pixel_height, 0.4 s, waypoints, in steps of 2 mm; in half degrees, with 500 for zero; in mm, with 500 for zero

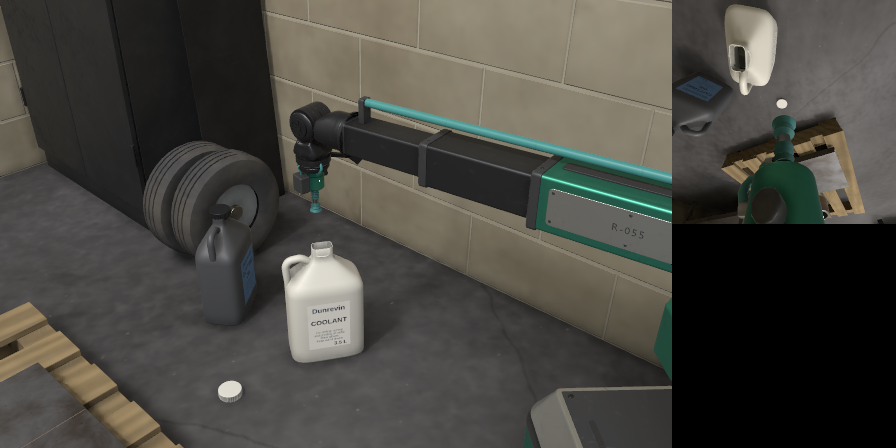R -60 709 1243, 0 100 0, 55 0 -83, 40. Camera 1155, -1 51 86, 100 3 0

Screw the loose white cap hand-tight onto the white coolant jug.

R256254182500474500500
